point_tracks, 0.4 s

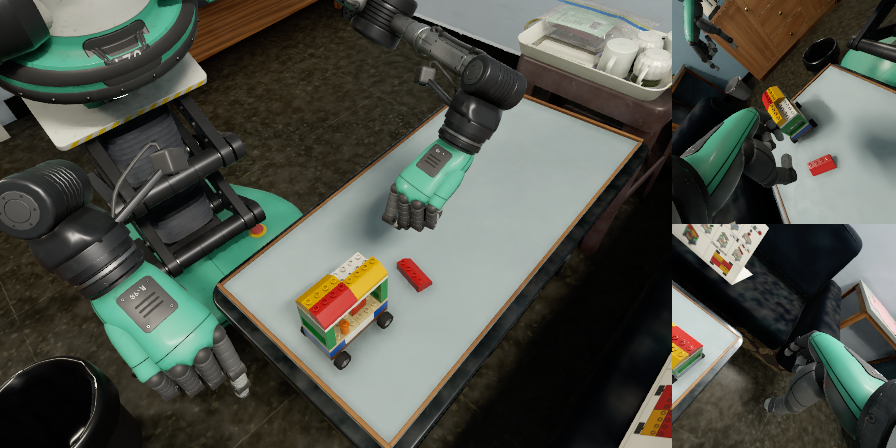R -130 142 471, 8 65 75, 77 44 -46, 53, tips 15 0 124, 15 93 125, 6 44 74, -10 40 66, -21 39 60. L 119 -7 688, 8 65 75, 80 -49 34, 12, tips 17 -27 107, 17 -66 108, 7 -43 75, -10 -40 66, -21 -39 59. Camera 699, -8 -65 -76
0: (168.7, 299.4, 0.381)
1: (188.2, 340.3, 0.488)
2: (233.6, 381.4, 0.454)
3: (0.015, 0.000, 0.124)
4: (0.015, 0.093, 0.125)
5: (0.006, 0.044, 0.074)
6: (-0.010, 0.040, 0.066)
7: (-0.021, 0.039, 0.060)
10: (418.3, 158.3, 0.597)
11: (421.3, 213.5, 0.693)
12: (405.5, 223.8, 0.682)
13: (0.017, -0.027, 0.107)
14: (0.017, -0.066, 0.108)
15: (0.007, -0.043, 0.075)
16: (-0.010, -0.040, 0.066)
17: (-0.021, -0.039, 0.059)

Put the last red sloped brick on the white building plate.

0: (168.7, 299.4, 0.381)
1: (188.2, 340.3, 0.488)
2: (233.6, 381.5, 0.454)
4: (0.015, 0.094, 0.125)
6: (-0.010, 0.040, 0.065)
7: (-0.021, 0.039, 0.059)
10: (415.5, 204.8, 0.666)
11: (417.7, 250.0, 0.761)
12: (405.7, 258.2, 0.752)
13: (0.018, -0.032, 0.104)
14: (0.019, -0.055, 0.104)
15: (0.007, -0.043, 0.072)
16: (-0.010, -0.040, 0.064)
17: (-0.022, -0.040, 0.058)
